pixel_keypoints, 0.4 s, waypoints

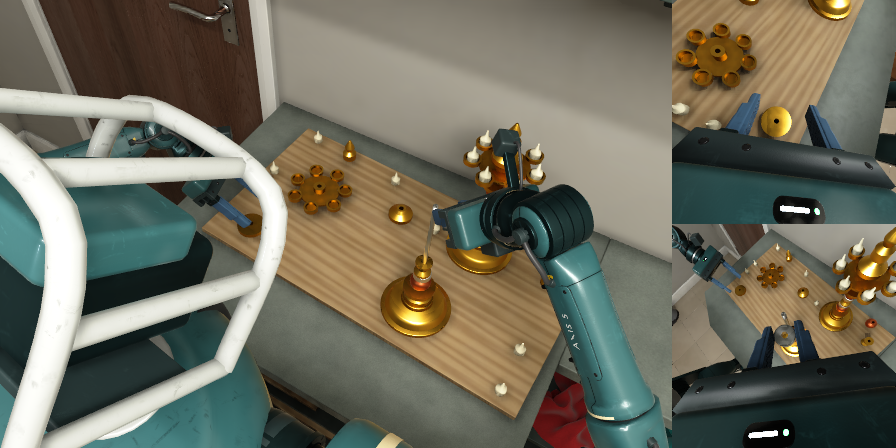R 156 -15 800, -29 -6 96, 92 -31 25, 29. L -158 -33 1114, 68 60 42, -29 74 -61, 64. Base. Camera 927, 0 -63 -78

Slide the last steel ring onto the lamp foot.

R665488500604488502627476498 L360407504401496503420444506 B500501500
